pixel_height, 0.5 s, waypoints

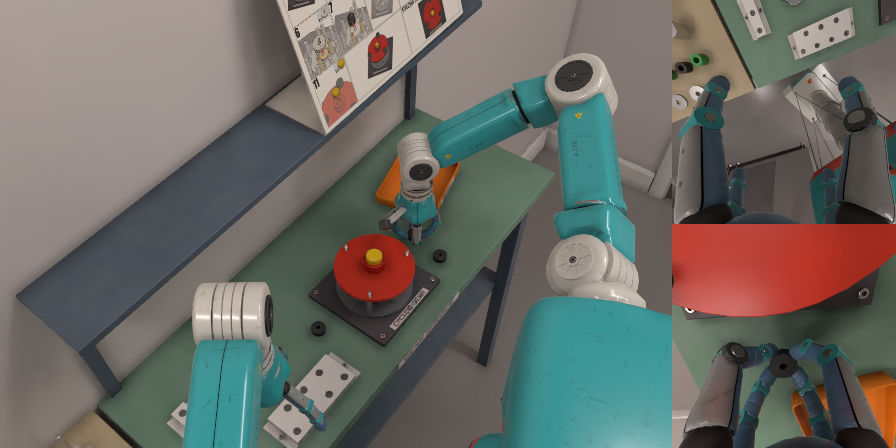R 101 1064 859, 0 100 0, -2 0 100, 21, tips 0 -17 122, 17 0 122, 0 17 122, -18 0 123. L -131 778 358, 0 100 0, 27 0 96, 126, tips 0 73 123, 73 0 123, 0 -73 123, -73 0 123. Camera 1100, -4 77 64, 100 5 0

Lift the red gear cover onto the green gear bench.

R414239016500511500485t500515492i478499488m500480488r522499488 L262409322
